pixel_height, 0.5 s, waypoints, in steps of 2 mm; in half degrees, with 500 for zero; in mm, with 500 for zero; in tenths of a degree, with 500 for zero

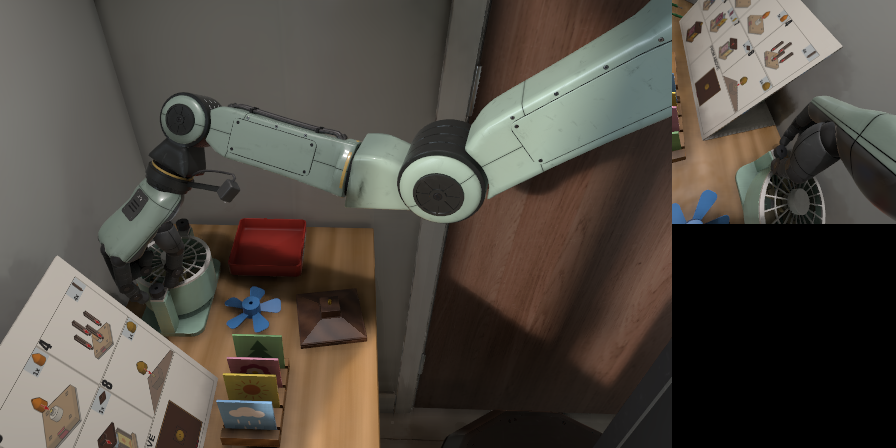R -276 562 511, 0 100 0, -78 1 -63, 13, tips 19 34 149, 21 79 151, 8 52 89, -13 48 79. Base. Camera 1426, 0 65 76, 100 0 0

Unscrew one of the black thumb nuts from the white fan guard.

R155286432500565500501t500500500i500500500m500500500r500500500 B500500500
